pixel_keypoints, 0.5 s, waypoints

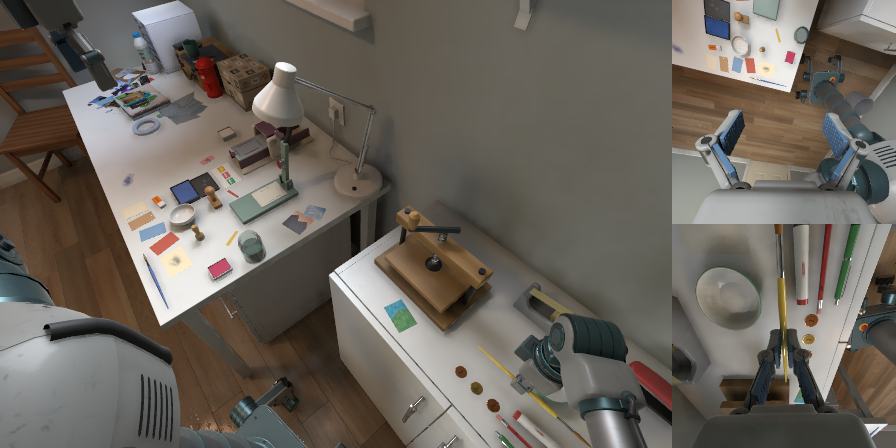R 350 297 614, 5 63 78, -78 51 -36, 7. L -394 -237 535, 5 63 78, 76 48 -44, 96. Base. Camera 752, -5 -63 -78

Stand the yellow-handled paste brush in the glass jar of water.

R698712418666727439659739442 L205155500 B500500500
